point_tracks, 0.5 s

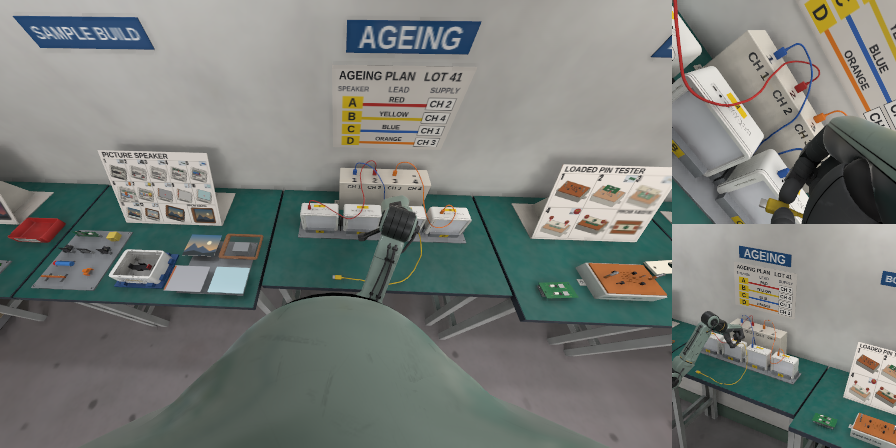R 202 2 761, 35 46 81, -1 -87 50, 0, tips 23 41 128, 25 67 131, 8 54 76, -14 52 68. Base. Camera 1575, 0 -58 -82
0: (388.9, 205.1, 0.664)
1: (394.9, 226.3, 0.756)
2: (394.0, 221.1, 0.766)
3: (0.023, 0.041, 0.128)
4: (0.025, 0.067, 0.131)
5: (0.008, 0.054, 0.076)
6: (-0.014, 0.052, 0.068)
base: (0.000, 0.000, 0.000)

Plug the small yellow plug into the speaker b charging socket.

0: (362.5, 209.6, 0.664)
1: (377.0, 216.5, 0.766)
2: (373.3, 212.4, 0.774)
3: (0.023, 0.046, 0.126)
4: (0.026, 0.061, 0.128)
6: (-0.013, 0.052, 0.068)
